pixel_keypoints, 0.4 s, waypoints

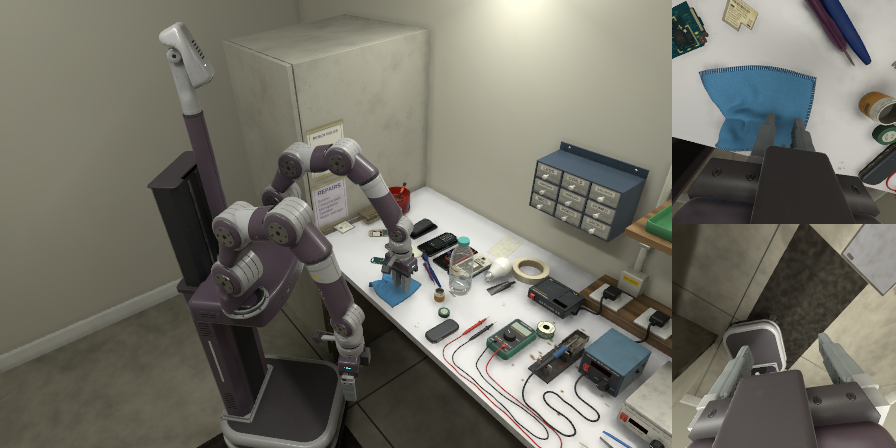R 47 406 1184, 9 82 56, -20 57 -80, 94. L 213 200 1465, 10 82 56, 68 35 -64, 26. Camera 1030, -9 -82 -56

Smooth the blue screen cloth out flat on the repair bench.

R514683500520703500513757500 L563552505570599505559590505
